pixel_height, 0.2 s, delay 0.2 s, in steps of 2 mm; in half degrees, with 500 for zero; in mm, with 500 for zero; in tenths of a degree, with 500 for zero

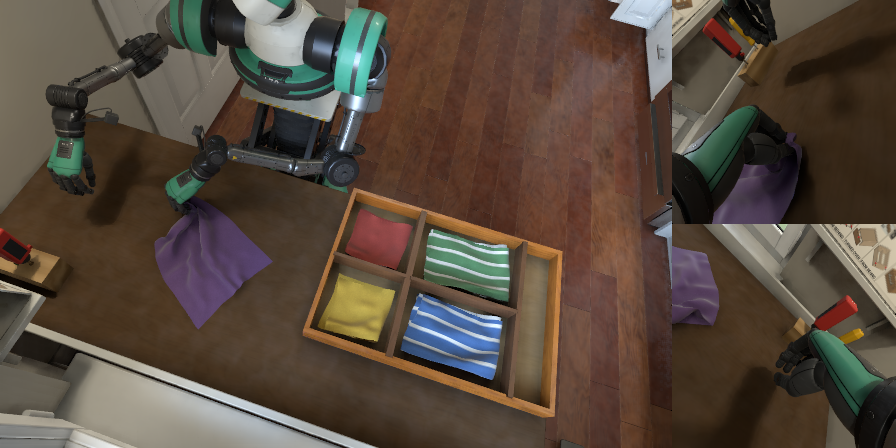R -564 912 575, -1 100 -7, -13 -7 -99, 6, tips 15 37 124, 21 58 125, 4 57 125, -12 58 122, -28 60 109. L -354 1005 592, -9 99 -5, 88 11 46, 0, tips 17 -42 125, 22 -53 126, 4 -46 125, -12 -47 122, -28 -49 109. Base. Camera 1764, 6 88 47, 100 -7 0

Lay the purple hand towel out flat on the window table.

R089185426500500500501t500500500i500500500m500500500r500500500l500500500 L189196378502496498500t501469485i498518492m501507496r500500500l500500500
